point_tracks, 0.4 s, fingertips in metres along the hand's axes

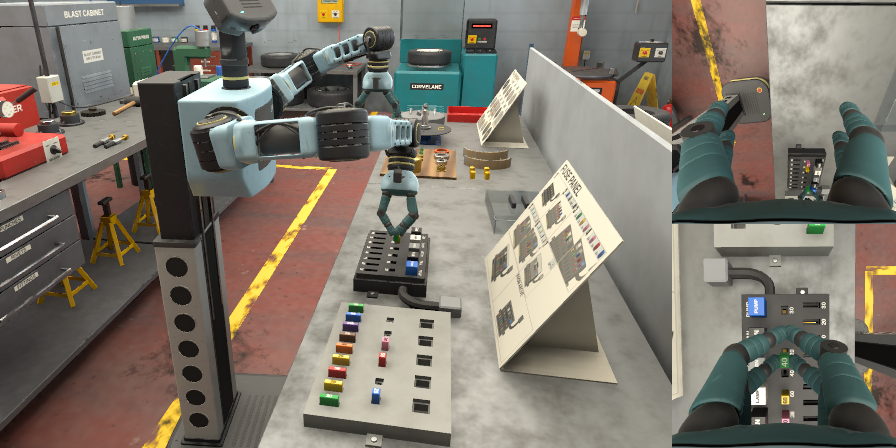R 136 13 1200, -8 100 -3, -98 -7 18, 0, tips 19 -3 130, 19 6 132, -19 11 131, -19 -10 131. L 120 -312 1561, 1 91 41, 98 7 -18, 112, tips 19 66 131, 19 -66 131, -19 -66 131, -19 66 131. Base. Camera 1473, -1 -92 -40
0: (399.4, 176.0, 1.203)
1: (399.7, 229.2, 1.198)
2: (390.9, 228.5, 1.201)
3 thumb: (0.019, -0.003, 0.130)
4 index: (0.019, 0.006, 0.132)
5 middle: (-0.019, 0.011, 0.131)
6 ring: (-0.019, -0.010, 0.131)
10: (376.8, 74.8, 1.512)
11: (398.2, 117.6, 1.549)
12: (353.6, 116.0, 1.572)
13 thumb: (0.019, 0.066, 0.131)
14 index: (0.019, -0.066, 0.131)
15 middle: (-0.019, -0.066, 0.131)
16 ring: (-0.019, 0.066, 0.131)
base: (0.000, 0.000, 0.000)

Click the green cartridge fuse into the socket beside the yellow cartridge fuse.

0: (399.3, 182.2, 1.247)
1: (399.8, 233.5, 1.243)
2: (391.2, 232.9, 1.246)
3 thumb: (0.019, 0.024, 0.111)
4 index: (0.019, -0.036, 0.096)
5 middle: (-0.019, -0.028, 0.100)
6 ring: (-0.019, 0.028, 0.101)
10: (376.8, 74.9, 1.512)
11: (398.2, 117.7, 1.549)
12: (353.6, 116.0, 1.573)
